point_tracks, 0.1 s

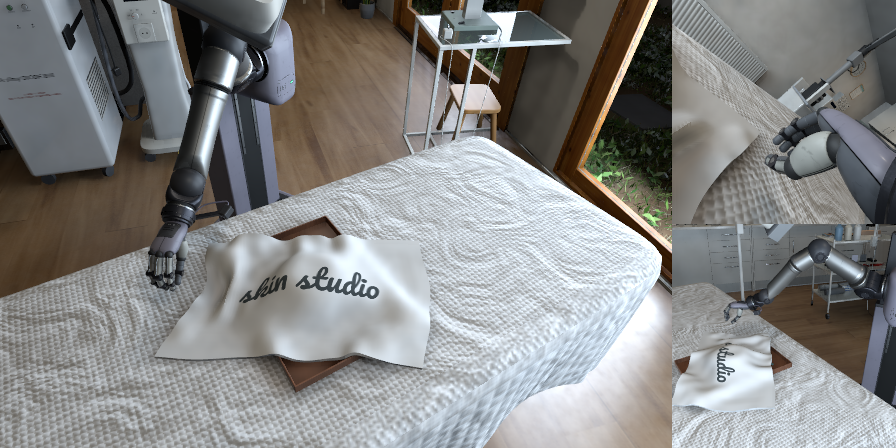R -311 112 857, -2 97 26, -20 25 -95, 13, tips 12 27 104, 17 52 105, 3 52 105, -11 53 102. Camera 727, 0 -74 -67
0: (168.3, 221.1, 0.826)
1: (177.8, 278.2, 0.873)
2: (168.4, 284.7, 0.842)
3: (0.012, 0.027, 0.104)
4: (0.017, 0.052, 0.105)
5: (0.003, 0.052, 0.105)
6: (-0.011, 0.053, 0.102)

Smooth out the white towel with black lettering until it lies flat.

0: (184.1, 201.7, 0.871)
1: (193.9, 255.1, 0.925)
2: (185.5, 261.5, 0.894)
3: (0.012, 0.026, 0.104)
4: (0.017, 0.053, 0.105)
